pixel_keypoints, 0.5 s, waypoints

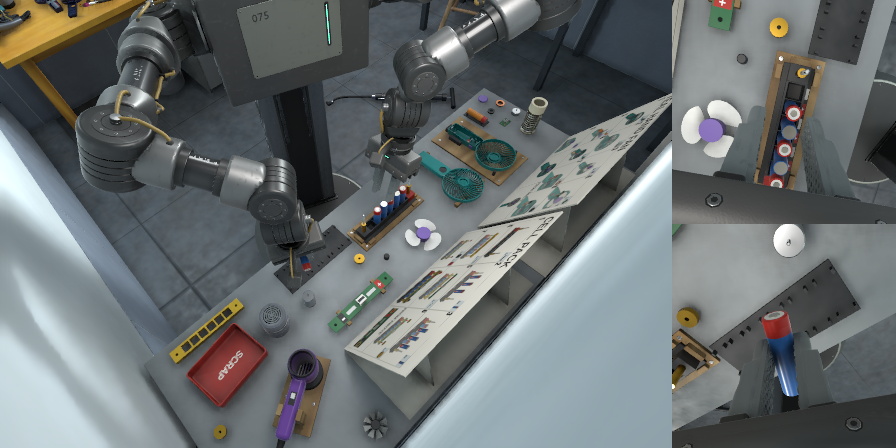R -71 73 913, 9 36 93, -95 32 -3, 17. L 106 -73 932, -13 70 71, -68 -58 45, 30. Base. Camera 924, -6 -52 -85

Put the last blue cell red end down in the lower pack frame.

R481514443502529450492526458 L572376479535445426553463422 B500500500
